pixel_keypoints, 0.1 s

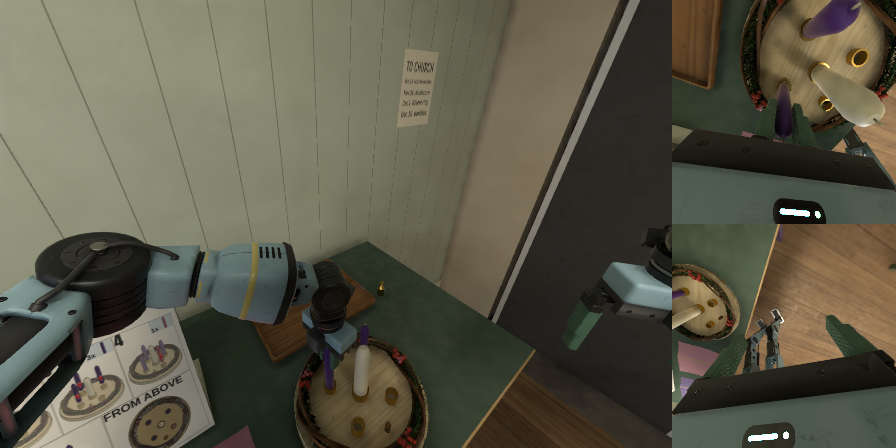R 391 170 338, 0 88 48, 95 14 -26, 110. L -14 294 550, 0 87 48, 72 33 -61, 21. Base. Head 0 29. Camera 664, 0 -88 -48

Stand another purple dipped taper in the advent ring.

R845585500 L492645505495704516489696493 B500500500 E500500
